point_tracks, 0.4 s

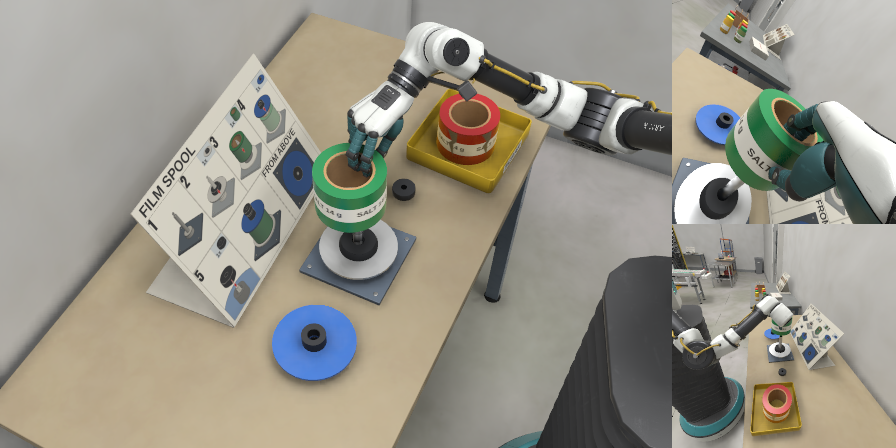R 56 -103 1341, -22 77 60, -67 33 -66, 19, tips 14 29 124, 26 62 125, 6 63 125, -10 43 56, -22 42 51. Base. Camera 1251, -3 -60 -80
0: (385.9, 102.6, 1.269)
1: (375.3, 159.8, 1.354)
2: (360.5, 166.3, 1.328)
3: (0.014, 0.029, 0.124)
4: (0.026, 0.062, 0.125)
5: (0.006, 0.063, 0.125)
6: (-0.010, 0.043, 0.056)
7: (-0.022, 0.042, 0.051)
base: (0.000, 0.000, 0.000)

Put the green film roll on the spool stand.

0: (395.0, 96.2, 1.285)
1: (381.1, 154.8, 1.364)
2: (372.4, 158.8, 1.348)
3: (0.022, 0.070, 0.103)
4: (0.021, 0.041, 0.116)
5: (0.005, 0.042, 0.114)
7: (-0.022, 0.042, 0.050)
